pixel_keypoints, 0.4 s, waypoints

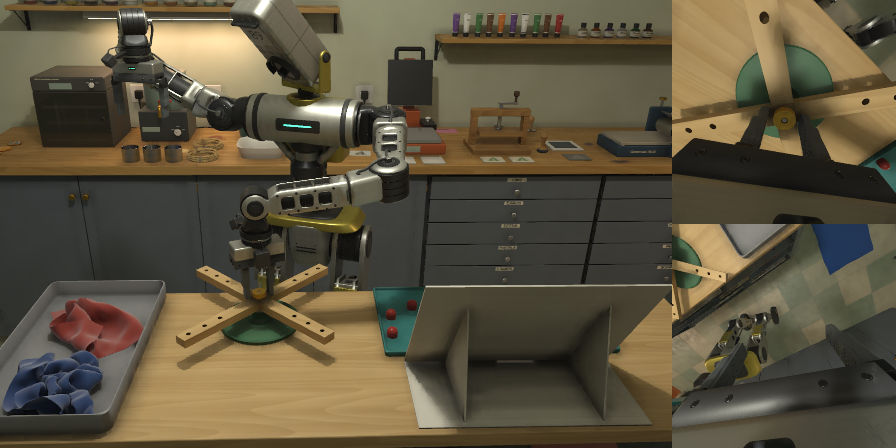R -475 -278 1490, -1 92 40, -97 -12 23, 110. L -171 147 1339, -2 92 40, 91 -15 39, 42. Base. Camera 761, 1 -91 -40

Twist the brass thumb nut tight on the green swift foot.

R302256500 L420525499426596493418599505 B500500500
